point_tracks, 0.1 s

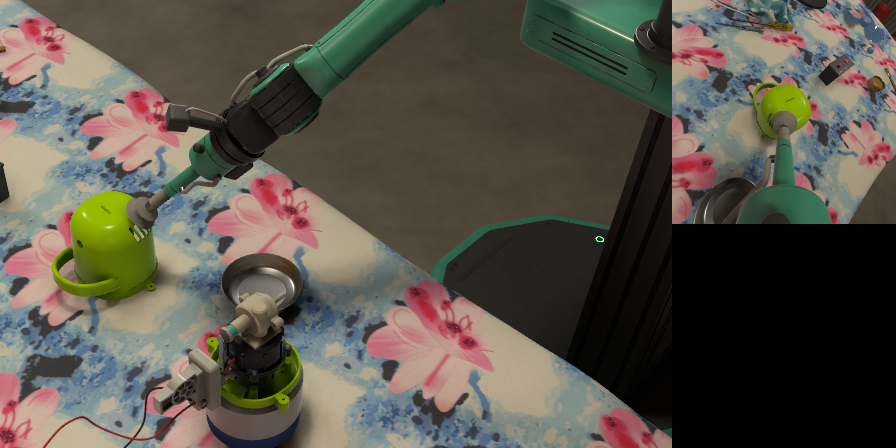R -252 -13 1267, -71 47 52, -28 -87 41, 0. Camera 976, 6 -73 -68
0: (199.2, 166.0, 1.204)
1: (141.0, 219.6, 1.263)
2: (138.0, 206.1, 1.271)

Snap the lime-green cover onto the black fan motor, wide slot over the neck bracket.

0: (196.6, 168.0, 1.208)
1: (138.4, 221.3, 1.266)
2: (135.4, 207.9, 1.274)
